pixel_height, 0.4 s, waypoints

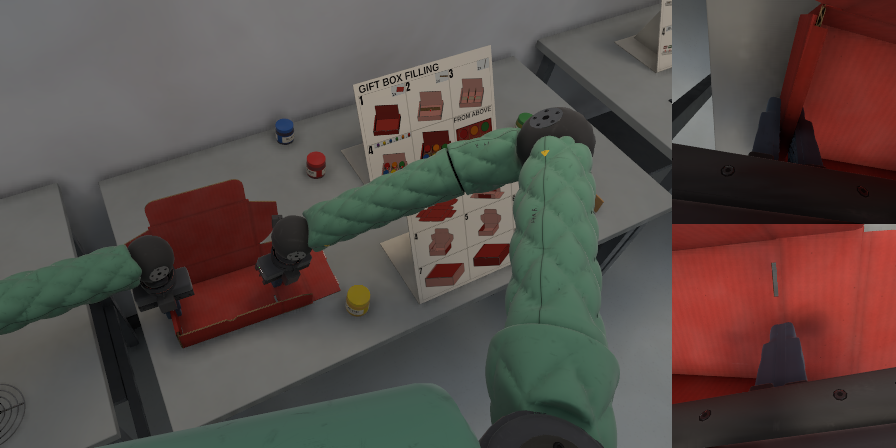R -101 1040 623, -22 97 10, 84 14 53, 0. L -321 1039 541, 0 100 0, 92 0 39, 9. Base. Camera 1076, 3 80 61, 100 -4 0

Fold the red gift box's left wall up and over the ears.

R276280035 L157313036500508500497 B500500500
